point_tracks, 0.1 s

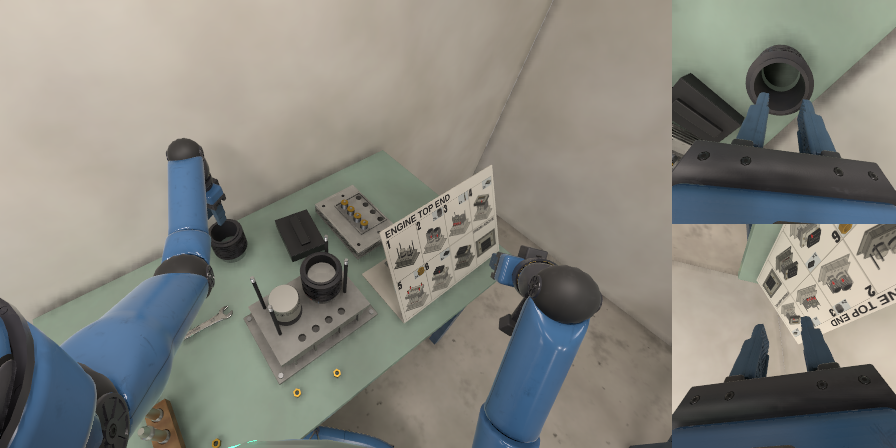R 344 80 639, 20 -5 98, -95 -24 18, 40. L -344 -20 908, 0 62 79, -91 -33 26, 36. Base. Camera 881, 0 -62 -79
0: (531.2, 276.0, 0.521)
1: (522.9, 267.2, 0.633)
2: (491.5, 259.3, 0.644)
10: (199.7, 185.8, 0.813)
11: (206.0, 212.7, 0.915)
12: (221.9, 219.0, 0.900)
base: (0.000, 0.000, 0.000)

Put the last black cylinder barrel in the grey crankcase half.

0: (532.3, 276.0, 0.522)
1: (523.7, 267.2, 0.634)
2: (492.4, 259.3, 0.644)
10: (200.2, 185.7, 0.813)
11: (206.4, 212.5, 0.914)
12: (222.4, 218.8, 0.900)
base: (-0.001, 0.005, -0.007)
